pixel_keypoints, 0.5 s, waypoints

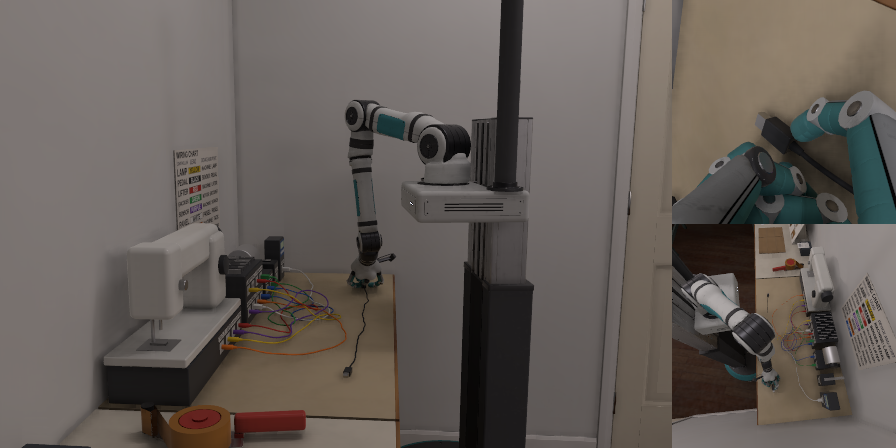R 102 216 2136, -3 63 77, -55 63 -54, 31, tips 0 26 111, 21 -7 139, -15 -18 77, -13 18 139, -27 -9 147. Base. Camera 561, 0 -99 -15

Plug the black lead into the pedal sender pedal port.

R529564500530587499524599502t500502496i484506489m502500509r510486489l500500500
